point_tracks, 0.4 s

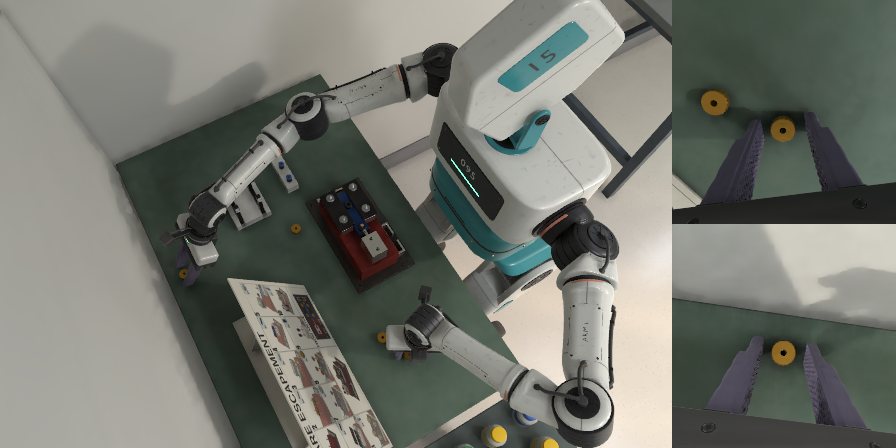R -372 119 1361, -39 58 72, -48 -79 37, 44. L 171 299 1273, 1 43 90, 100 1 -2, 45. Base. Camera 2118, -1 -42 -91
0: (193.6, 244.6, 1.274)
1: (188.6, 282.2, 1.349)
2: (178.7, 260.8, 1.373)
10: (415.5, 340.6, 1.165)
11: (423.2, 353.2, 1.273)
12: (395.1, 352.6, 1.274)
base: (0.000, 0.000, 0.000)

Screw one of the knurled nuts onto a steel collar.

0: (193.7, 244.7, 1.277)
1: (185.5, 275.5, 1.359)
2: (181.8, 267.5, 1.368)
10: (415.3, 341.1, 1.167)
11: (414.2, 353.5, 1.275)
12: (403.6, 353.3, 1.275)
